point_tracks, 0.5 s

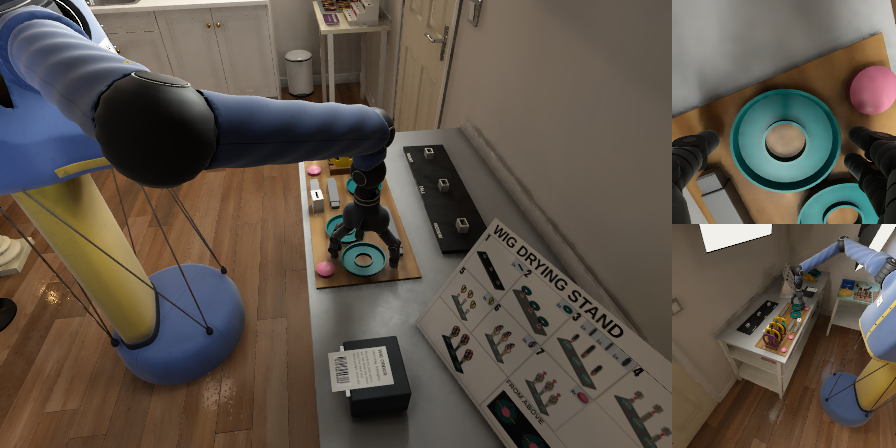R 74 81 975, 2 74 67, -95 -20 25, 132, tips 0 -78 177, 15 76 178, -15 76 178. Base. Camera 1556, -2 -74 -68
0: (364.9, 219.6, 0.894)
1: (392.0, 260.5, 0.956)
2: (335.6, 247.7, 0.993)
3: (0.000, -0.078, 0.177)
4: (0.015, 0.076, 0.178)
5: (-0.015, 0.076, 0.178)
base: (0.000, 0.000, 0.000)

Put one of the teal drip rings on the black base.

0: (363.9, 221.3, 0.896)
1: (391.5, 261.7, 0.958)
2: (335.1, 249.1, 0.997)
